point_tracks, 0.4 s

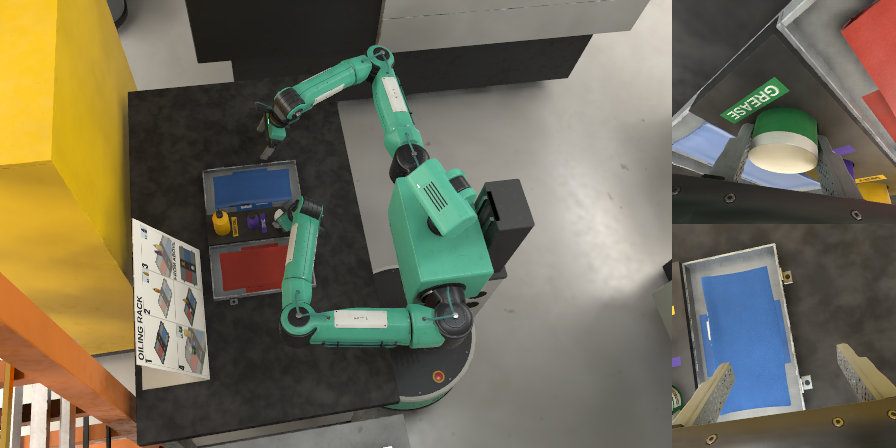R -238 -266 2013, -47 46 75, -15 -88 44, 100. L -172 -20 2023, -42 9 90, -66 65 -38, 57. Base. Camera 1842, 6 -46 -89
0: (276.5, 119.3, 1.923)
1: (263.7, 156.4, 1.987)
2: (259.9, 126.0, 2.040)
10: (295.6, 212.9, 1.915)
11: (273.9, 224.6, 2.008)
12: (290.3, 209.2, 2.037)
base: (0.000, 0.000, 0.000)

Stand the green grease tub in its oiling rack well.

0: (276.4, 119.3, 1.923)
1: (263.5, 156.4, 1.987)
2: (259.8, 126.0, 2.040)
10: (299.8, 211.6, 1.894)
11: (274.9, 226.1, 1.983)
12: (296.7, 205.6, 2.022)
